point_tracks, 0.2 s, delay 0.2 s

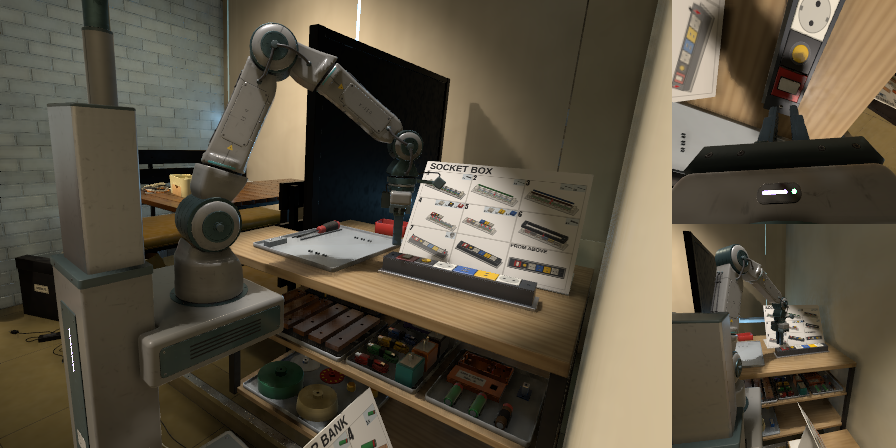R 149 36 942, -5 97 22, -15 21 -97, 16. Base. Camera 323, 5 -97 -22
0: (400.2, 189.2, 0.915)
1: (396.0, 236.1, 0.959)
2: (395.9, 239.7, 0.924)
base: (0.000, 0.000, 0.000)

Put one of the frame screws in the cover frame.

0: (368.0, 184.8, 0.959)
1: (363.6, 229.6, 1.004)
2: (365.9, 233.2, 0.968)
